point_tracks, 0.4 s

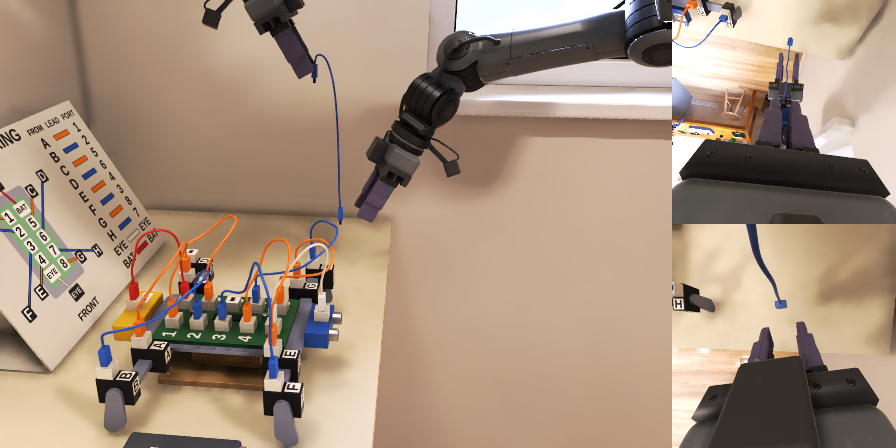R 51 -27 1103, -49 81 32, -7 -40 91, 33. L -49 -244 1016, 49 82 28, 12 -38 92, 13. Base. Camera 504, 0 -92 -38
0: (402.2, 146.5, 1.065)
1: (367.1, 213.1, 1.079)
2: (363.4, 201.0, 1.127)
10: (263.2, -5.2, 0.982)
11: (305.2, 64.3, 1.031)
12: (301.8, 67.7, 1.001)
base: (0.000, 0.000, 0.000)

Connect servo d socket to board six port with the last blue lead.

0: (382.2, 148.4, 1.066)
1: (347.7, 214.7, 1.080)
2: (344.3, 203.5, 1.125)
10: (263.0, -5.5, 0.982)
11: (304.4, 64.6, 1.025)
12: (302.3, 66.7, 1.007)
